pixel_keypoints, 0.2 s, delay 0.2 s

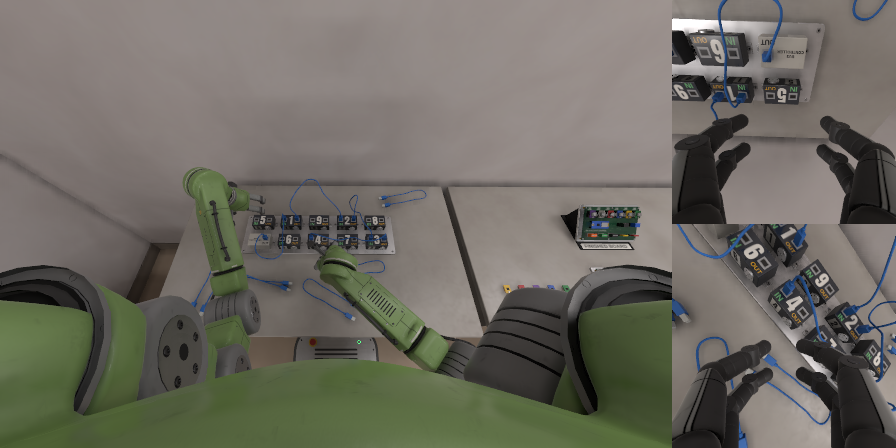R -22 113 769, -12 2 99, 62 -78 9, 27, tips 18 -21 147, 18 22 147, -18 22 147, -18 -21 147. L -308 -59 780, 0 13 99, -100 0 0, 80, tips 19 48 147, 18 -48 147, -18 -48 147, -18 48 147. Base. Head 0 60. Camera 844, 1 -49 -87

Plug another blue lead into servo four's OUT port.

R497555499488558499499537500t500500500i500500500m500500500r500500500 L396461497396474497428473498t500500500i500500500m500500500r500500500 B500499500 E499500
